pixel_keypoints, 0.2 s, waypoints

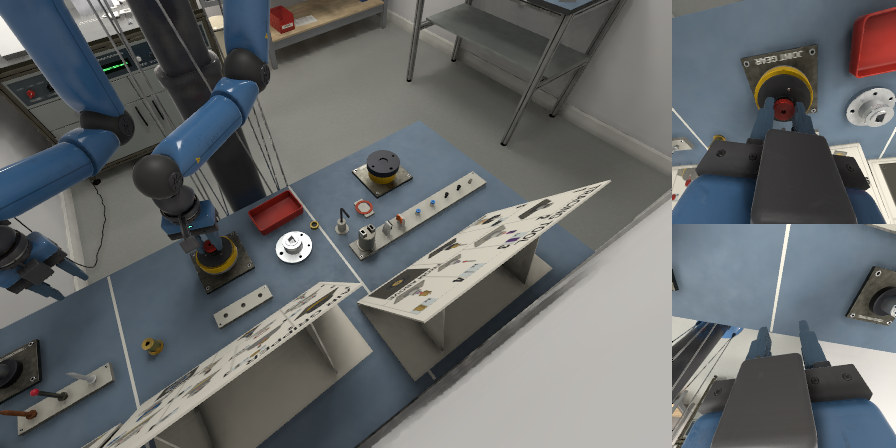R -549 122 638, 6 56 82, -57 69 -44, 42. L -289 46 711, 5 56 82, 97 -21 8, 29. Base. Camera 680, -5 -57 -82

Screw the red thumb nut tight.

R180545500 L350482500388524501359533499 B500500500
